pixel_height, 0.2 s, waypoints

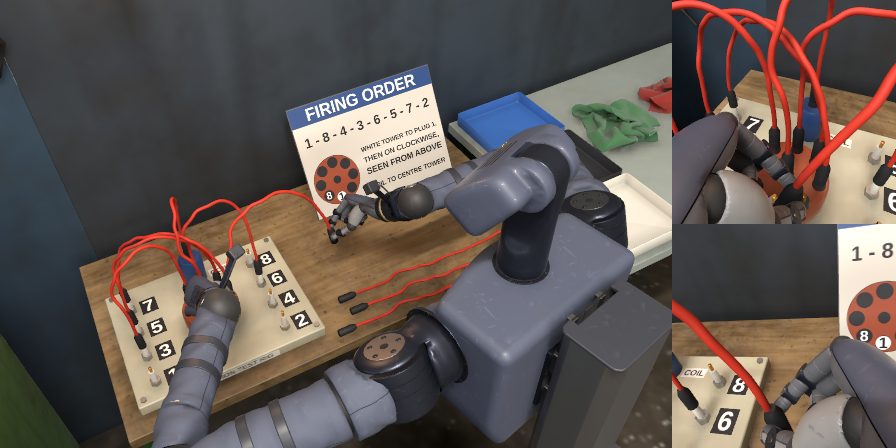R -70 1040 1043, -68 69 -24, -33 0 94, 4, tips 17 33 124, 16 59 125, 7 45 62, -11 43 56, -22 42 51. L -292 1014 854, 26 80 54, 90 0 -44, 5, tips 15 -33 125, 17 -59 126, 7 -46 62, -11 -43 55, -22 -42 50. Base. Camera 1218, -4 70 71, 100 6 0

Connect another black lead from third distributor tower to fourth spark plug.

R293250171498507509496t503525491i505476490m500500500r500500500l501499501 L190286194522478492495t505471487i504528487m500500500r500501500l500500499 B500500501
